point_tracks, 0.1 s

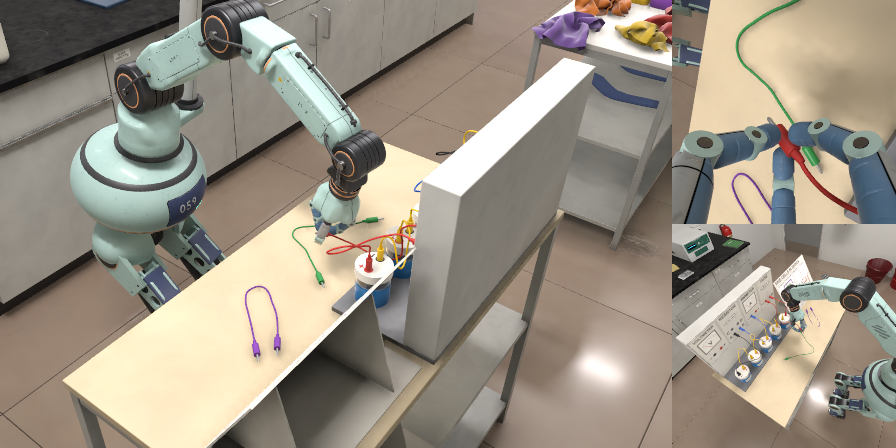R -25 15 1439, -26 54 80, 61 73 -30, 10, tips 0 -12 144, 12 6 144, -13 7 144. Base. Camera 984, 2 -79 -61
0: (338.2, 196.8, 1.343)
1: (318.4, 224.9, 1.443)
2: (327.3, 235.6, 1.434)
3: (0.000, -0.012, 0.144)
4: (0.012, 0.006, 0.144)
5: (-0.013, 0.007, 0.144)
base: (0.000, 0.000, 0.000)

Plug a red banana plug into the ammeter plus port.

0: (332.6, 190.9, 1.330)
1: (320.0, 220.6, 1.434)
2: (325.1, 228.0, 1.426)
3: (0.000, -0.010, 0.143)
4: (0.006, 0.003, 0.141)
5: (-0.007, 0.004, 0.141)
